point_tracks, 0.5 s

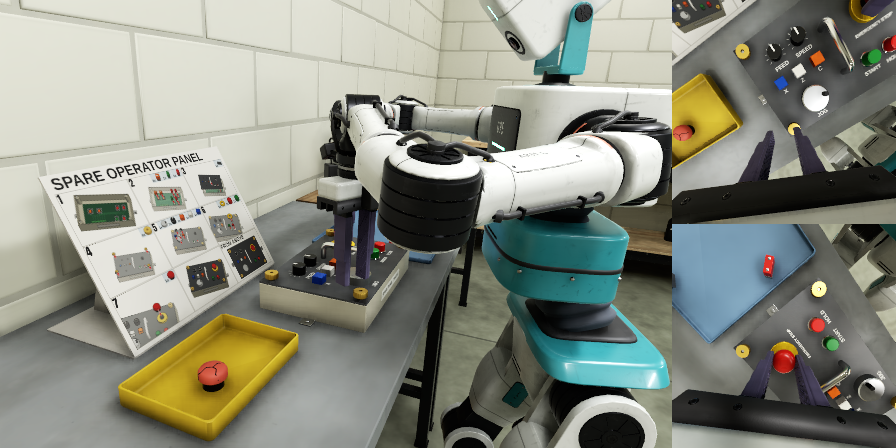R 16 20 1011, -3 95 30, 35 29 -89, 38. L 28 84 747, -4 96 29, 73 -17 66, 36. Base. Camera 407, 3 -95 -30
0: (344.2, 179.7, 0.975)
1: (337.6, 227.8, 1.037)
2: (346.9, 235.7, 0.986)
10: (355.5, 203.6, 0.712)
11: (363.4, 268.9, 0.765)
12: (339.7, 277.1, 0.728)
base: (0.000, 0.000, 0.000)

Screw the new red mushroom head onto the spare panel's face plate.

0: (344.3, 180.2, 0.976)
1: (345.1, 231.3, 1.018)
2: (339.1, 233.2, 1.003)
10: (364.1, 206.3, 0.726)
11: (372.5, 270.3, 0.779)
12: (348.0, 277.9, 0.745)
